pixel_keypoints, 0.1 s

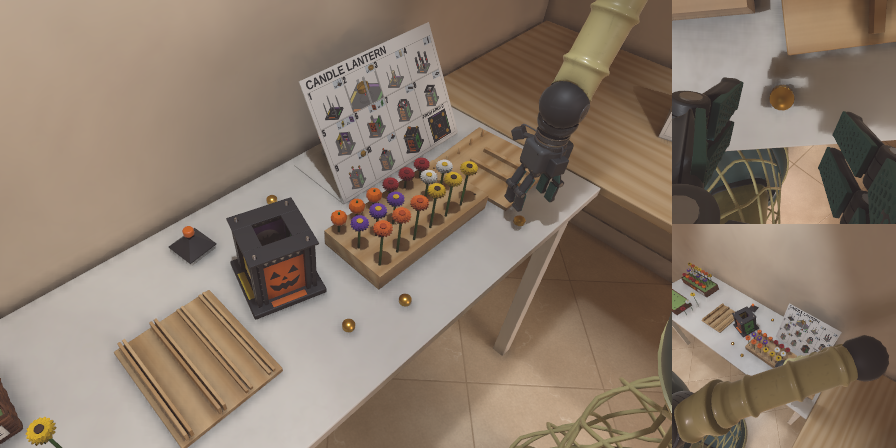R 424 -64 1141, 0 69 73, 94 -26 24, 70. Base. Camera 878, 0 -69 -73

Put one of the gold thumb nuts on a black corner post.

R708391502679461505704450499
